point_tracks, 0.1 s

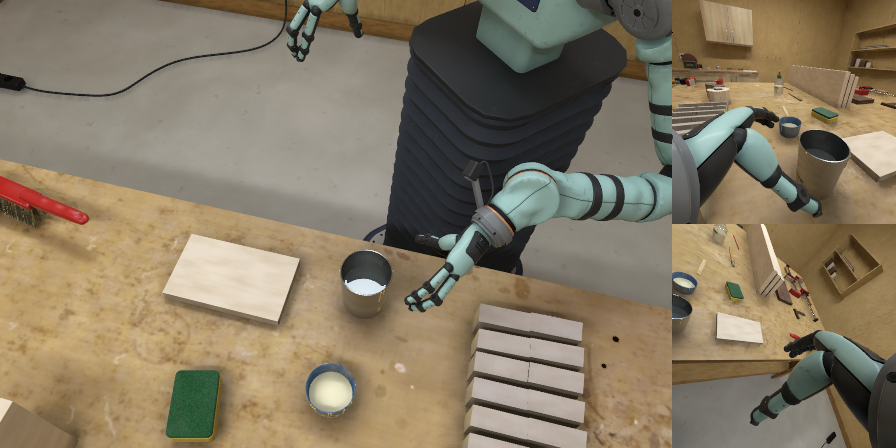R -10 -265 781, 0 56 83, -87 41 -28, 81, tips 13 -10 103, 18 89 104, 3 90 105. L 116 68 800, -78 29 55, 21 -72 67, 81, tips 13 22 97, 18 -100 97, 3 -101 99. Camera 806, 0 -57 -82
0: (327.1, -38.1, 0.682)
1: (357.7, 30.6, 0.796)
2: (297.7, 52.6, 0.767)
3: (0.013, -0.010, 0.103)
4: (0.018, 0.089, 0.104)
5: (0.003, 0.090, 0.105)
10: (488.0, 247.4, 0.734)
11: (416.1, 243.6, 0.833)
12: (408.6, 295.7, 0.766)
13: (0.013, 0.022, 0.097)
14: (0.018, -0.100, 0.097)
15: (0.003, -0.101, 0.099)

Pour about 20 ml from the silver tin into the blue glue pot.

0: (327.2, -38.1, 0.682)
1: (357.7, 30.8, 0.796)
2: (297.7, 52.6, 0.767)
10: (485.6, 251.5, 0.754)
11: (409.9, 245.4, 0.844)
12: (407.4, 299.0, 0.778)
13: (0.013, 0.021, 0.097)
14: (0.018, -0.100, 0.098)
